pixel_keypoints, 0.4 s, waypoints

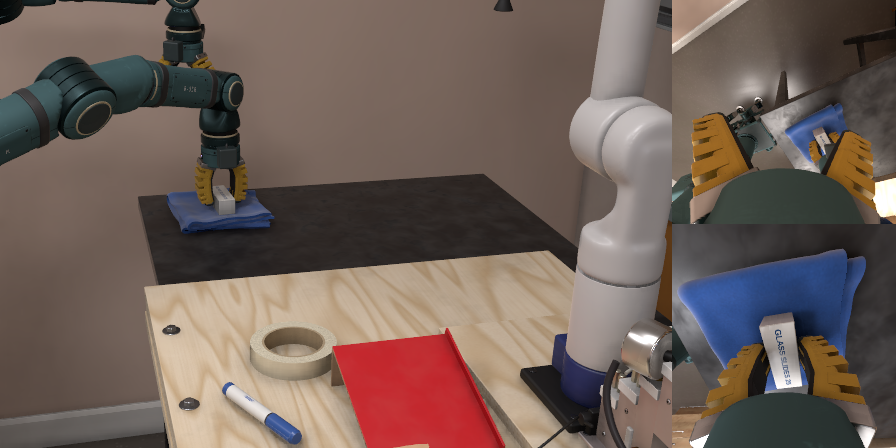R -209 -52 1752, -2 93 37, 94 -11 34, 33. L -291 -256 1854, -3 93 37, 94 15 -30, 87. Camera 629, 3 -93 -37

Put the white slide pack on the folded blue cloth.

R384362500368459499402454501 L348209500
